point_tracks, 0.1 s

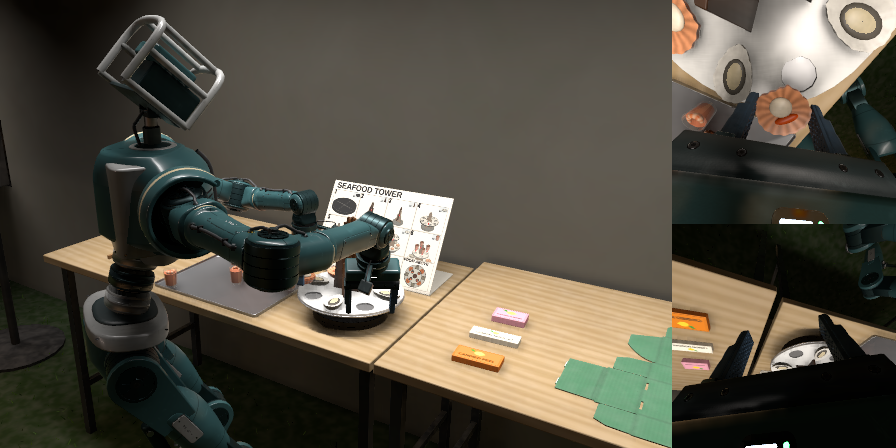R 74 178 1333, -1 80 60, -100 0 -1, 82. L -85 141 1686, -1 95 33, -28 31 -91, 61. Base. Camera 1543, 0 -95 -32
0: (371.6, 263.5, 1.261)
1: (393.0, 305.7, 1.334)
2: (345.5, 305.8, 1.333)
10: (303.5, 233.3, 1.647)
11: (298.9, 280.7, 1.649)
12: (308.6, 269.1, 1.723)
base: (0.000, 0.000, 0.000)

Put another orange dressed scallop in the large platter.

0: (371.6, 263.6, 1.261)
1: (392.9, 305.7, 1.334)
2: (345.4, 305.8, 1.332)
10: (308.4, 237.9, 1.639)
11: (304.2, 285.3, 1.642)
12: (313.4, 274.2, 1.713)
